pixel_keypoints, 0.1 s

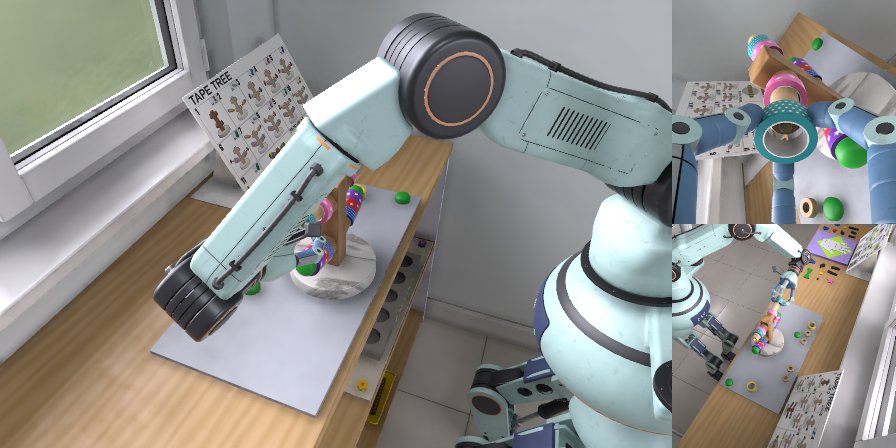R -57 -1 777, 38 -33 86, -1 93 36, 38, tips 0 -25 145, 24 14 146, -24 14 146. Base. Camera 708, -1 -78 -63

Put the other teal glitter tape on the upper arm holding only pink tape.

R429535518466473520467512512t500526487i467482479m532482479
